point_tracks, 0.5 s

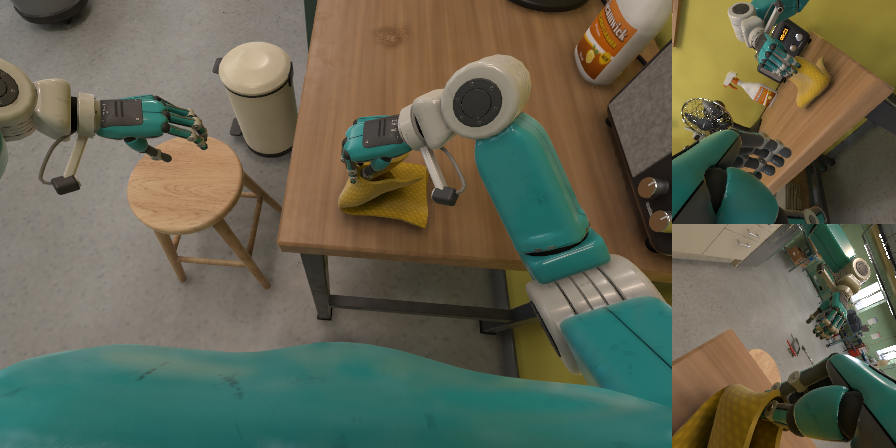R 26 -59 394, -13 34 93, -99 -14 -9, 0, tips 11 24 84, 15 33 83, 2 31 84, -9 29 80, -18 30 73. L -190 -92 410, 27 24 93, -93 32 19, 42, tips 10 -5 82, 14 -57 83, 3 -57 83, -8 -57 80, -18 -58 72. Camera 414, 0 -41 -91
0: (383.8, 106.6, 0.283)
1: (364.9, 175.0, 0.395)
2: (348.4, 172.4, 0.394)
3: (0.011, 0.024, 0.084)
4: (0.015, 0.033, 0.083)
5: (0.002, 0.031, 0.084)
6: (-0.009, 0.029, 0.080)
7: (-0.018, 0.030, 0.073)
10: (88.0, 88.8, 0.298)
11: (161.2, 157.4, 0.416)
12: (203.3, 139.2, 0.404)
13: (0.010, -0.005, 0.082)
14: (0.014, -0.057, 0.083)
15: (0.003, -0.057, 0.083)
16: (-0.008, -0.057, 0.080)
17: (-0.018, -0.058, 0.072)

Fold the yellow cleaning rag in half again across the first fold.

0: (266.7, 118.9, 0.310)
1: (314.0, 179.3, 0.416)
2: (298.9, 179.4, 0.421)
3: (0.014, 0.055, 0.067)
4: (0.011, 0.016, 0.074)
5: (0.004, 0.021, 0.078)
7: (-0.018, 0.030, 0.072)
10: (87.9, 88.9, 0.298)
11: (161.1, 157.5, 0.416)
12: (203.3, 139.2, 0.404)
13: (0.010, -0.004, 0.082)
15: (0.002, -0.057, 0.083)
17: (-0.018, -0.059, 0.072)
